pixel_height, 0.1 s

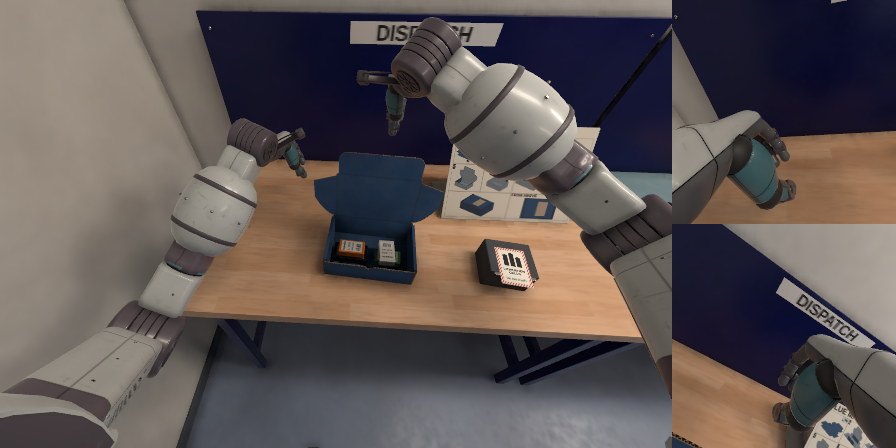R 146 355 643, 3 98 20, 14 -20 97, 30, tips 21 33 153, 30 83 154, 6 83 154. L -109 521 672, 37 91 17, 26 8 -96, 32, tips 21 -31 153, 30 -84 154, 6 -84 154. Base. Camera 694, 0 76 65, 100 0 0

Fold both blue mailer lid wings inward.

R393120344501500500501t500500500i500500500m500500500 L299166179501500500501t500500500m500500500 B453500500
